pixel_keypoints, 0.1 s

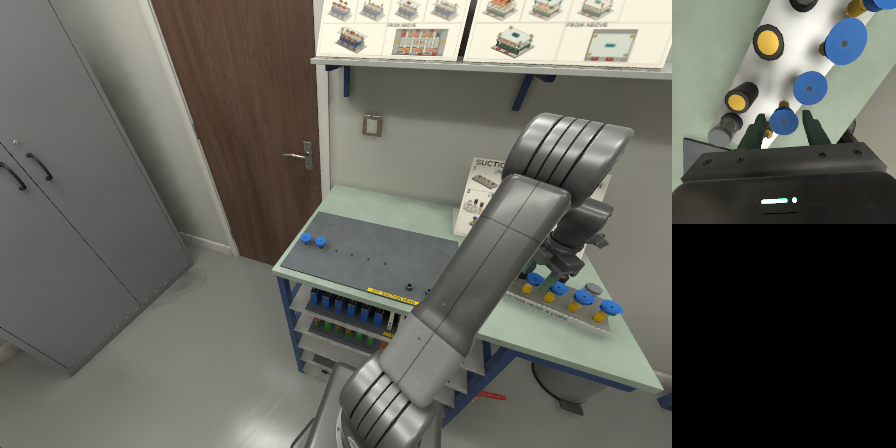R 566 155 703, 0 78 63, 10 63 -77, 52. Base. Camera 1533, 0 -78 -63

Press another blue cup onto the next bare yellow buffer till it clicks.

R724524477690556480709587478
